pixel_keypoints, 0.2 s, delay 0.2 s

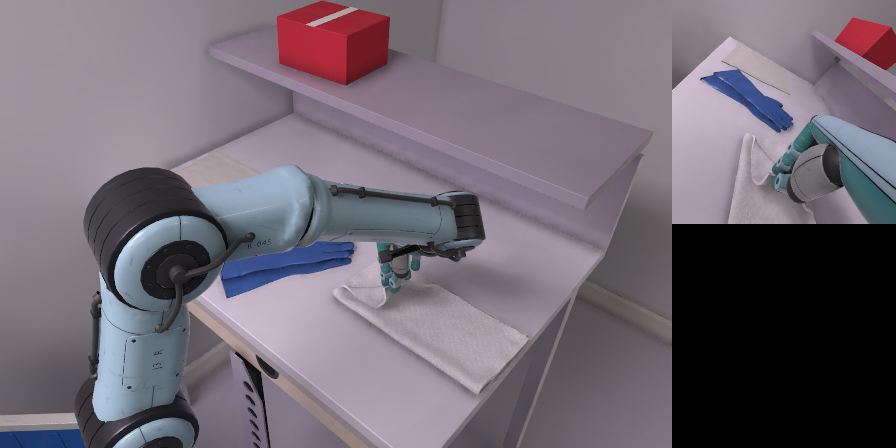R 102 103 1023, -2 76 65, -38 -61 70, 0, tips 18 44 149, 25 59 149, 5 59 149, -15 57 144, -33 60 130. Camera 788, 0 -79 -61

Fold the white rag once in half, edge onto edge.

R556476527552556524550545525t501518494i499492497m501497498r500500500l500500500
